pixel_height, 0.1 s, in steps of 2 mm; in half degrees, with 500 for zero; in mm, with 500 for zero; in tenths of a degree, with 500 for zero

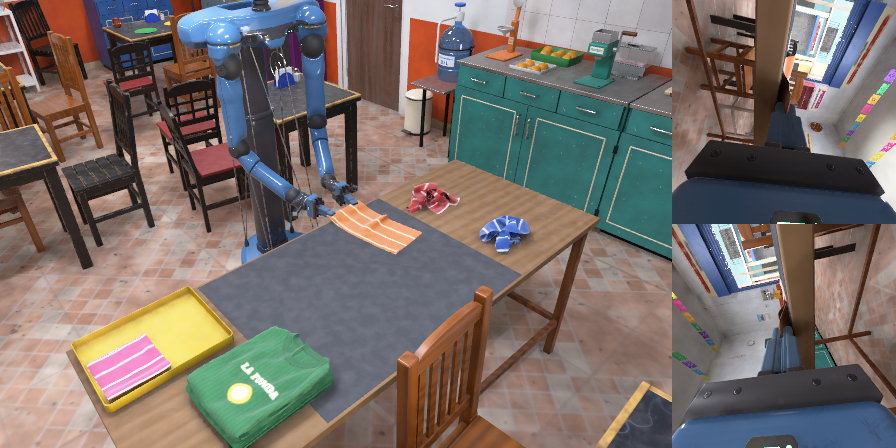R -59 1166 1806, 77 5 -64, -3 100 4, 2. L 39 1168 1890, 51 4 -86, 3 -100 -3, 2. Base. Camera 1981, -2 56 83, 100 3 0

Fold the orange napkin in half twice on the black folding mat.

R330209419506500506498 L353198418507500506498 B500500500
